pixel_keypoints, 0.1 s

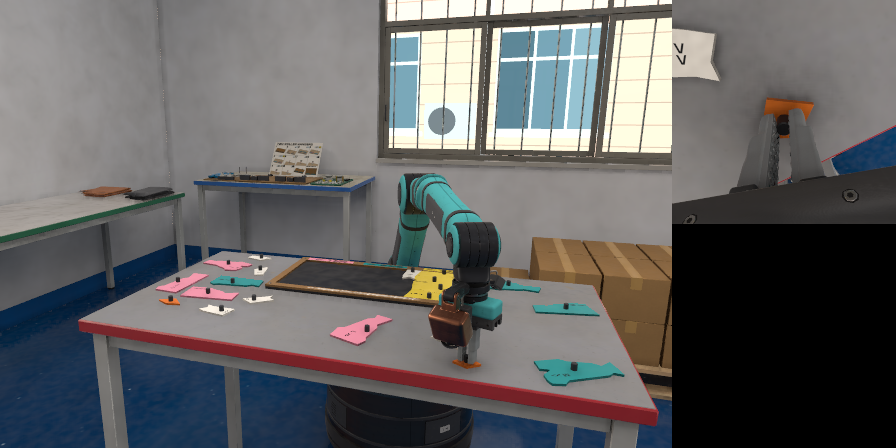R 256 256 975, 1 98 21, 78 13 -61, 10. Base. Camera 477, 0 -98 -21

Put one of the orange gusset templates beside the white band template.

R633586495625672492634676499 B500500500
